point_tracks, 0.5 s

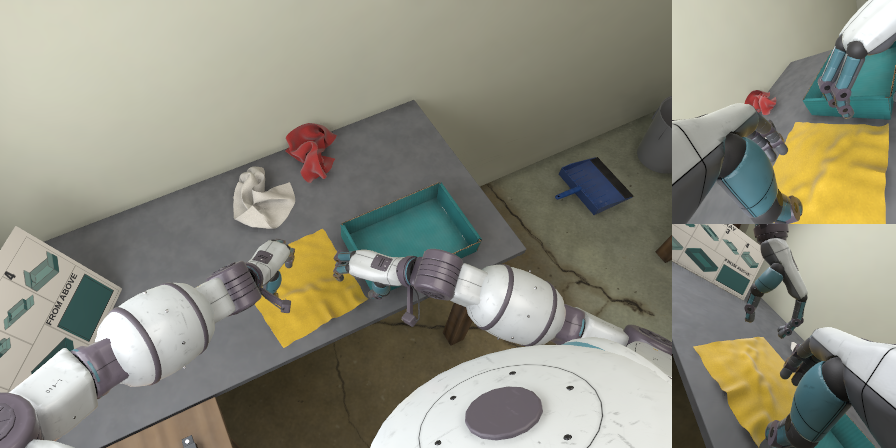R 51 139 1273, -20 38 90, -84 -54 5, 65, tips 21 15 153, 30 100 154, 6 101 154. L -131 126 1269, 4 45 89, -26 86 -43, 65, tips 21 -16 153, 30 -100 154, 6 -101 155. Base. Camera 2007, -4 -52 -85
0: (369.7, 266.3, 1.165)
1: (372.1, 292.3, 1.271)
2: (341.3, 272.5, 1.275)
3: (0.021, 0.015, 0.153)
4: (0.030, 0.100, 0.154)
5: (0.006, 0.101, 0.154)
10: (270.9, 256.6, 1.162)
11: (272.9, 294.0, 1.251)
12: (284.0, 261.0, 1.287)
13: (0.021, -0.016, 0.153)
14: (0.030, -0.100, 0.154)
15: (0.006, -0.101, 0.155)
base: (0.000, 0.000, 0.000)

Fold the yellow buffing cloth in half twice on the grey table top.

0: (367.7, 273.3, 1.175)
1: (372.4, 301.6, 1.277)
2: (343.4, 275.3, 1.292)
3: (0.021, 0.012, 0.153)
4: (0.030, 0.104, 0.154)
5: (0.006, 0.104, 0.154)
10: (271.2, 284.4, 1.155)
11: (277.0, 320.4, 1.245)
12: (280.7, 282.1, 1.283)
13: (0.021, -0.012, 0.153)
14: (0.030, -0.104, 0.154)
15: (0.006, -0.104, 0.155)
